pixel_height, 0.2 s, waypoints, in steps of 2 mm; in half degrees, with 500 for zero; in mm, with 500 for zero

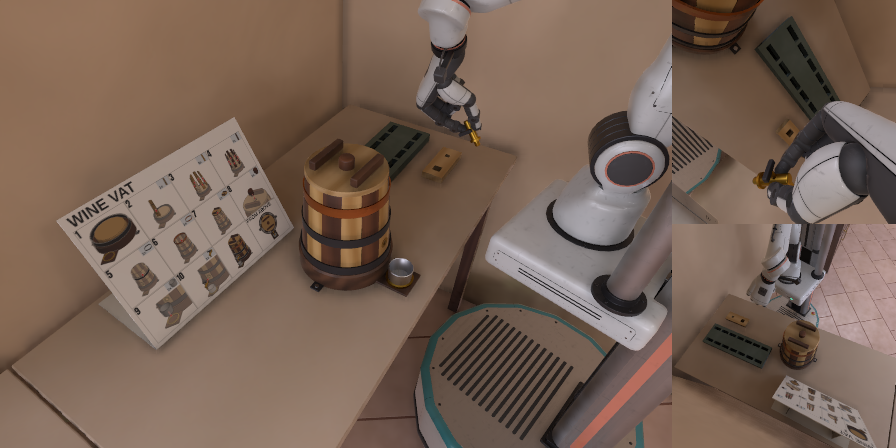R 291 512 867, 72 70 -2, -57 61 55, 1, tips 23 51 175, 24 82 177, 9 64 89, -15 60 80, -31 60 72. Camera 1533, 0 68 73, 100 0 0

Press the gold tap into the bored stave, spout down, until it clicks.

R468126515493483499499t503521492i502479492m500500500r500500500l501500500
